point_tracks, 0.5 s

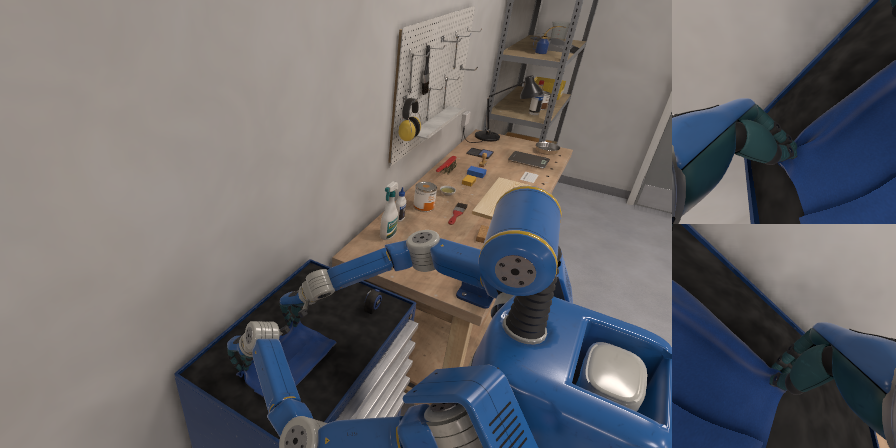R -143 315 1495, -2 85 53, -82 -32 48, 2, tips 15 34 125, 21 51 126, 5 51 126. L -268 409 1343, -1 85 53, 82 32 -48, 0, tips 15 -39 125, 21 -46 124, 3 -51 126. Base. Camera 2059, 2 -85 -53
0: (289.3, 291.9, 1.432)
1: (293.3, 321.9, 1.490)
2: (288.0, 319.0, 1.500)
3: (0.015, 0.034, 0.125)
4: (0.021, 0.051, 0.126)
5: (0.005, 0.051, 0.126)
10: (238.7, 334.2, 1.280)
11: (245.3, 365.6, 1.339)
12: (240.3, 362.4, 1.348)
13: (0.015, -0.039, 0.125)
14: (0.021, -0.046, 0.124)
15: (0.003, -0.051, 0.126)
base: (0.000, 0.000, 0.000)

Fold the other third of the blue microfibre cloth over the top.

0: (305.2, 290.1, 1.381)
1: (308.4, 321.1, 1.440)
2: (303.4, 318.4, 1.449)
3: (0.016, 0.048, 0.121)
4: (0.020, 0.043, 0.123)
5: (0.005, 0.047, 0.124)
10: (253.9, 333.0, 1.229)
11: (260.0, 365.6, 1.288)
12: (254.7, 362.3, 1.298)
13: (0.016, -0.054, 0.120)
14: (0.020, -0.042, 0.122)
15: (0.004, -0.045, 0.123)
